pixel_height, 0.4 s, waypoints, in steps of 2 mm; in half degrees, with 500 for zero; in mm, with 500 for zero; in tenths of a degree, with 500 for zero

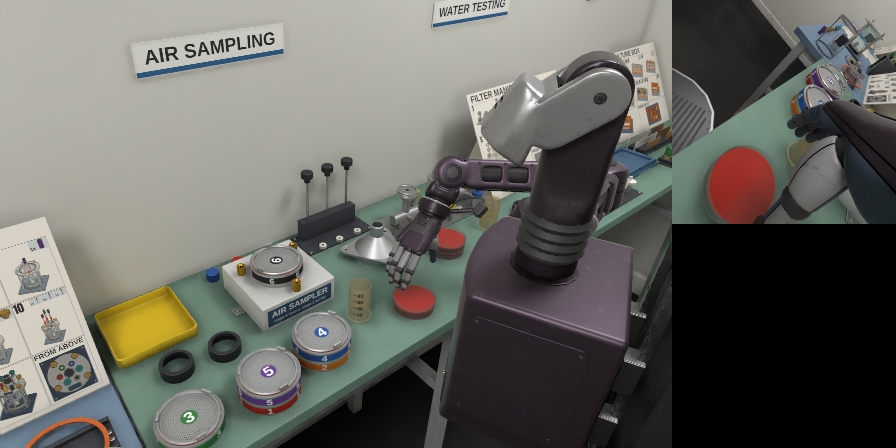R 169 618 786, 0 100 1, -66 0 -75, 81, tips 13 -16 100, 17 95 101, 4 94 103, -11 96 99, -23 92 83. Base. Camera 1487, 1 54 84, 100 -1 0

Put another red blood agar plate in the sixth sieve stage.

R415296402497484501500t500500500i500500500m500501499r500500500l500501500
